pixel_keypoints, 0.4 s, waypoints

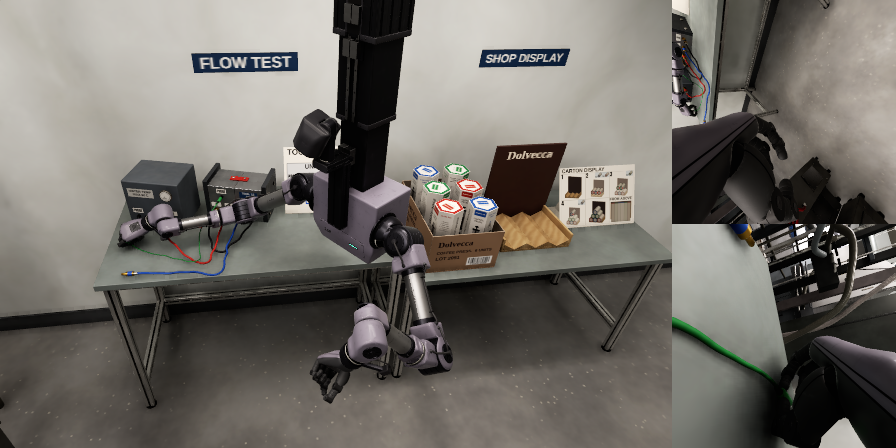R -861 80 1872, -53 42 74, -73 21 -65, 2, tips 16 33 108, 22 56 110, 5 43 71, -11 40 63, -27 38 57. L -35 439 1142, -49 87 -8, 30 9 -95, 13, tips 15 -27 108, 23 -66 110, 5 -43 74, -11 -40 66, -27 -38 59. Base. Camera 1191, 3 -81 -59

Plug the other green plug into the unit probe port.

R294499489291515490289516494t501506498i499492496m500500496r500500496l500500498 L508694500t500500500i500499500m500500500r500500500l500500500 B500500500
